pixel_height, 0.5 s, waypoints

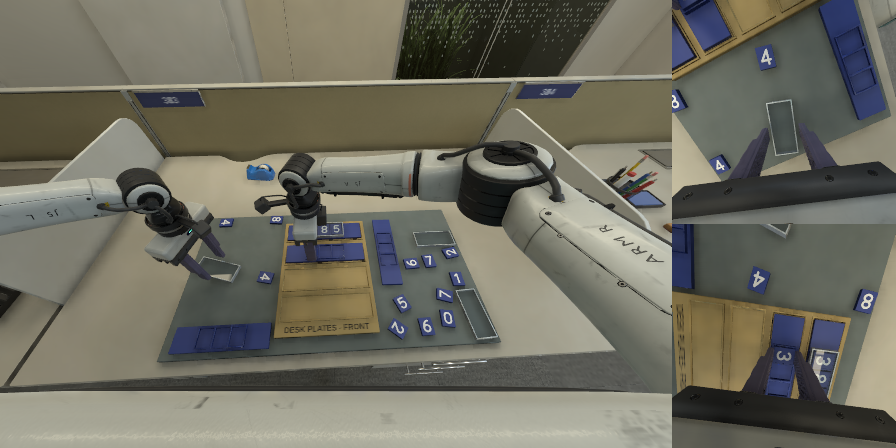R -66 525 322, 0 100 0, -5 0 100, 37. L -320 520 274, 0 100 0, -25 0 -97, 55. Base. Head 0 52. Camera 573, 0 79 61, 100 0 0

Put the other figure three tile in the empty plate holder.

R311249046500500500511 L211263053 B500500500
